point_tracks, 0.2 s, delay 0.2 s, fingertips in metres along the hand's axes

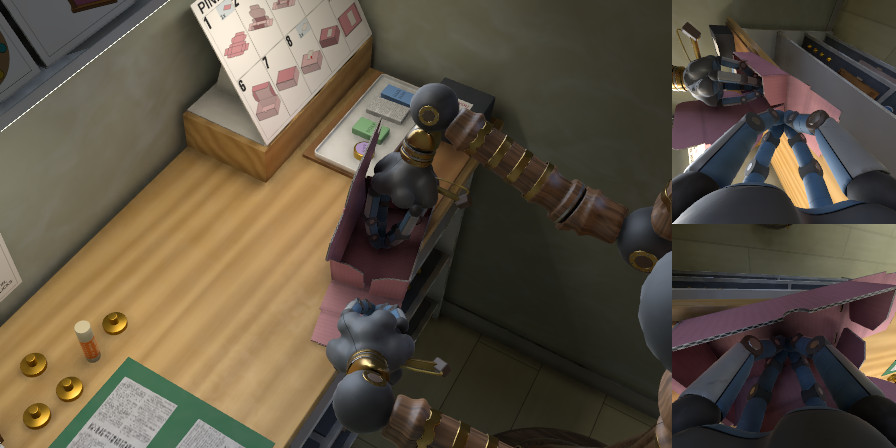R 92 26 1497, -26 78 57, -91 1 -42, 2, tips 0 -7 178, 7 2 177, 3 14 182, -7 5 180. L 63 153 1322, 9 -29 95, 60 78 18, 0, tips 0 10 179, 9 0 180, 0 -9 180, -9 0 180. Base. Camera 1983, 4 -64 -77
0: (403.8, 184.9, 1.429)
1: (389.2, 236.6, 1.501)
2: (379.0, 236.7, 1.492)
3 thumb: (0.000, -0.007, 0.178)
4 index: (0.007, 0.002, 0.177)
5 middle: (0.003, 0.014, 0.182)
6 ring: (-0.007, 0.005, 0.180)
10: (369.2, 347.1, 1.208)
11: (376.5, 320.0, 1.324)
12: (369.4, 310.8, 1.320)
13 thumb: (0.000, 0.010, 0.179)
14 index: (0.009, 0.000, 0.180)
15 middle: (0.000, -0.009, 0.180)
16 ring: (-0.009, 0.000, 0.180)
base: (0.000, 0.000, 0.000)

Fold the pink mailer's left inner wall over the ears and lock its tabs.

0: (402.4, 189.2, 1.440)
1: (387.5, 240.2, 1.512)
2: (378.2, 240.4, 1.504)
3 thumb: (0.000, 0.016, 0.163)
4 index: (-0.024, 0.000, 0.154)
5 middle: (0.000, -0.027, 0.153)
6 ring: (0.027, 0.000, 0.152)
10: (369.7, 394.5, 1.194)
11: (373.9, 351.1, 1.304)
12: (366.0, 343.3, 1.298)
13 thumb: (0.000, -0.015, 0.163)
14 index: (-0.028, 0.000, 0.152)
15 middle: (0.000, 0.027, 0.153)
16 ring: (0.028, 0.000, 0.153)
